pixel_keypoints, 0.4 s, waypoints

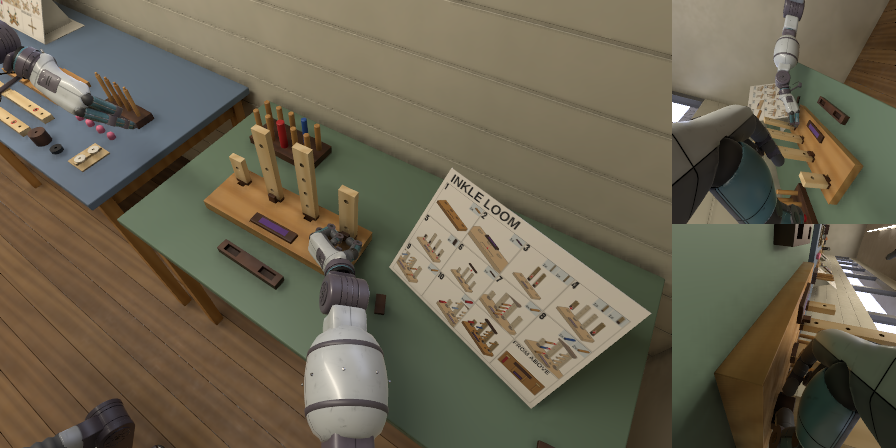R 24 28 981, 50 -37 79, -83 -45 32, 9, tips 24 37 133, 27 75 135, 9 56 78. L -505 -247 885, 46 17 87, -74 -46 48, 37, tips 21 -19 153, 21 -97 155, 9 -54 93. Base. Camera 1637, -3 -59 -81

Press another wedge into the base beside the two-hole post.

R484545501514520499502511502t500498500i500503500m500500500 L228305500t500500500i500500500m500500500 B500500500
